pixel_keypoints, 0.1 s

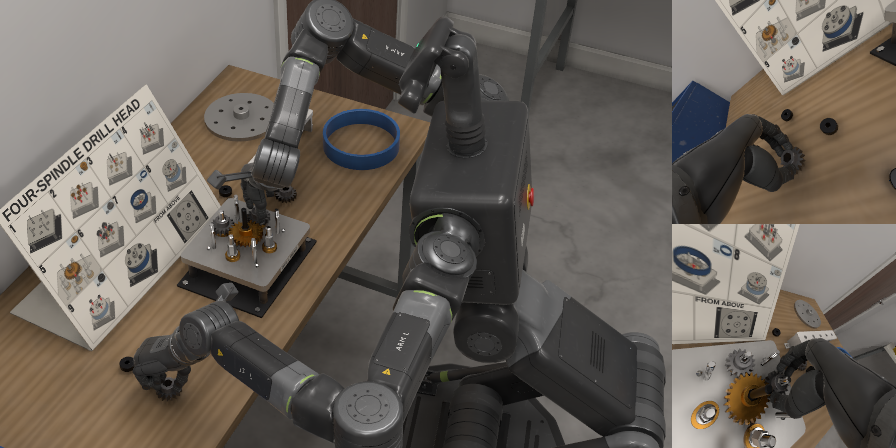R -149 -27 1913, 0 73 69, -31 -66 69, 31, tips 15 24 124, 24 70 125, 6 69 125, -10 40 66, -21 39 59. L -284 267 1702, 0 73 68, 94 23 -25, 18, tips 15 -30 124, 24 -63 126, 6 -62 125, -10 -42 57, -22 -41 51. Camera 1391, 0 -73 -68

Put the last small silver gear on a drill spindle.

R418405500t500500500i500500500m500500500r500500499l500500500 L323663499338736500325730498t501483494i498510497m500508496r500499499l500499499
